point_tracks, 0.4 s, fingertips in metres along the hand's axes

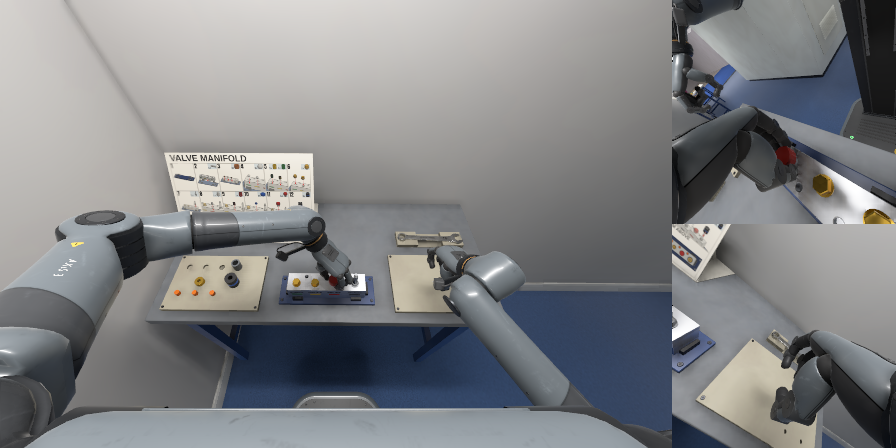R 270 135 665, 0 63 78, -1 -78 63, 16, tips 17 24 107, 26 69 109, 6 44 75, -13 40 66. L -8 163 725, 0 62 79, -86 -40 32, 26, tips 18 -26 123, 25 -68 125, 6 -70 124, -14 -42 57. Base. Head 0 52. Camera 753, 0 -62 -78
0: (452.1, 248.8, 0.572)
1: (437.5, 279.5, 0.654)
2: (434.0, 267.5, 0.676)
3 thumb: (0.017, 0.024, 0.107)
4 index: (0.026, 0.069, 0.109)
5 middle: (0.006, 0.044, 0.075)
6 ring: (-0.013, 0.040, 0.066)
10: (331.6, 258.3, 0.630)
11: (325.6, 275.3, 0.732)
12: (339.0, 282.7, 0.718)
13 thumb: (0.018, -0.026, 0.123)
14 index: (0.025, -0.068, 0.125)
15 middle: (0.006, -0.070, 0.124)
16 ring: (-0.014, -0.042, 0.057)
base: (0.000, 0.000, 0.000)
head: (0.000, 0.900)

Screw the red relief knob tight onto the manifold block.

0: (452.5, 248.8, 0.573)
1: (437.7, 279.5, 0.655)
2: (434.2, 267.4, 0.677)
3 thumb: (0.017, 0.024, 0.108)
5 middle: (0.006, 0.044, 0.074)
10: (332.4, 257.2, 0.633)
11: (332.2, 273.3, 0.736)
12: (333.5, 282.9, 0.717)
13 thumb: (0.017, -0.038, 0.120)
14 index: (0.025, -0.062, 0.124)
15 middle: (0.006, -0.063, 0.123)
16 ring: (-0.013, -0.042, 0.057)
head: (0.002, 0.900)
